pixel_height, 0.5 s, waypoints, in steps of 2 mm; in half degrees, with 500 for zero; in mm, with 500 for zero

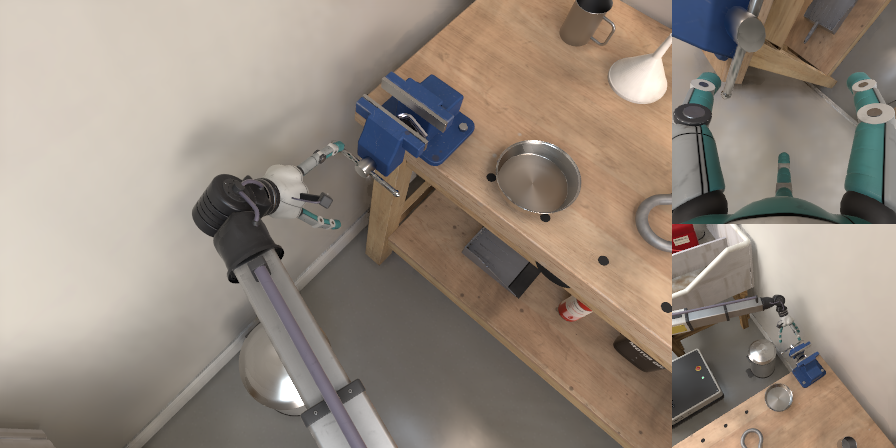R -46 804 436, 50 69 52, -47 72 -50, 142, tips 0 -82 147, 71 41 147, -71 41 147. Camera 1697, -1 91 40, 100 1 0

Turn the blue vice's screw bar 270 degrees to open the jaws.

R322188432486500513500t500500500i500500500m500500500
